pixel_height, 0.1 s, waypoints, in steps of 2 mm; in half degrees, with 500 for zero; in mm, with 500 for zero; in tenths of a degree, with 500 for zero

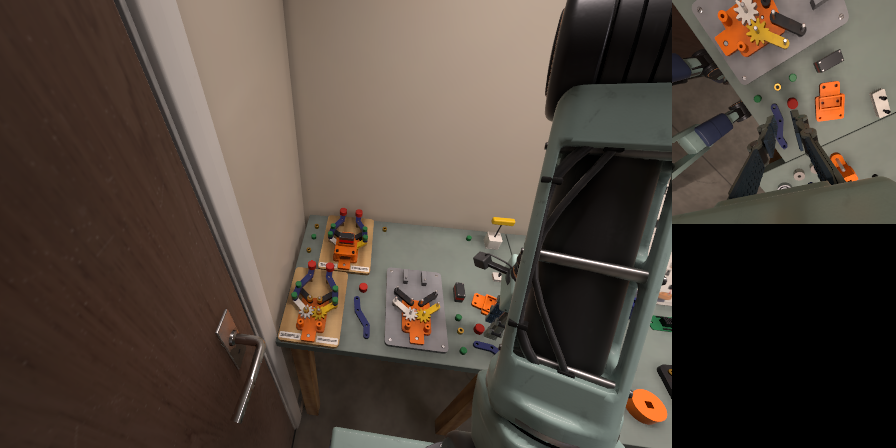R 341 657 322, 0 100 1, 38 -1 93, 26. Base. Camera 1537, 0 73 69, 100 0 0

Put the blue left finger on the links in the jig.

R503330440499518500500 B500500500
